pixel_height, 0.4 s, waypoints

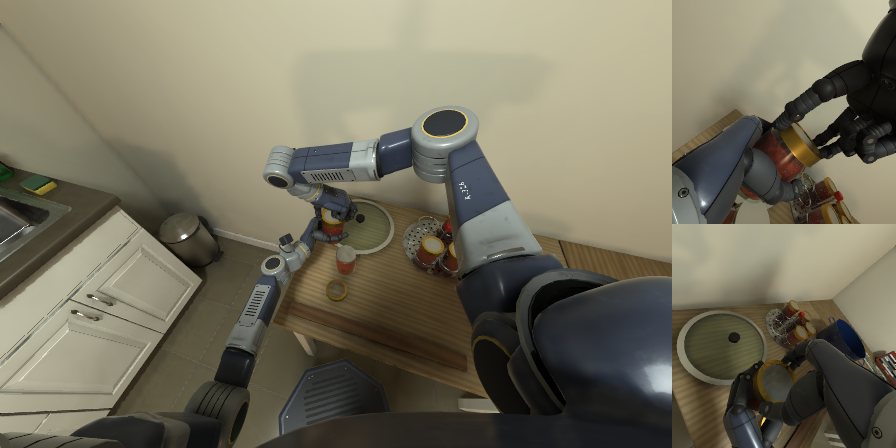R -5 504 415, 0 100 -1, 97 1 23, 62, tips 25 7 124, 22 86 125, 4 82 125, -10 43 56, -22 42 51. L 17 556 425, 97 7 22, 22 0 -98, 47, tips 16 -9 123, 20 -76 126, 3 -67 125, -12 -72 121, -28 -83 109. Base. Camera 744, 0 79 61, 100 0 0

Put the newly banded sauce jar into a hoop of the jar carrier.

R334216241500500499486t495538493i499482498m501490497r500500500l501500500 L340225188500499500549t499521500i501463495m501457498r500468501l500478493 B500500501
